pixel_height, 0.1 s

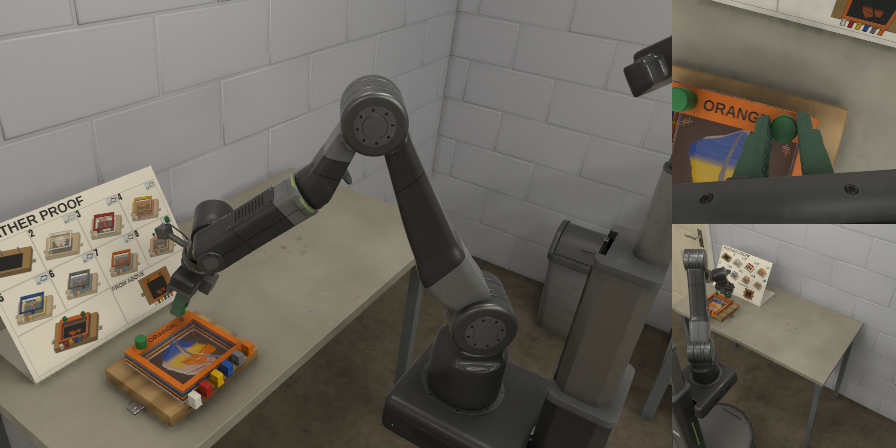R -270 765 942, -36 93 11, 29 0 96, 20. Base. Camera 863, 3 51 86, 100 -6 0

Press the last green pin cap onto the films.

R180306094500500500480 B500500500
